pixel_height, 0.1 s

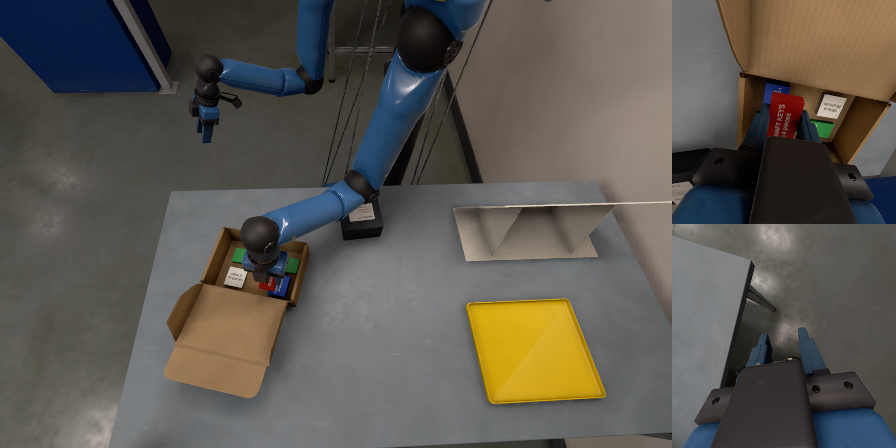R -419 766 722, -36 91 -20, -49 0 87, 40. L -159 774 244, -8 99 -7, -98 -7 17, 39. Base. Camera 894, 1 89 46, 100 -2 0

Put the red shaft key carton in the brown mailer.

R203133129500500500500 L254272114503502497461 B500500500
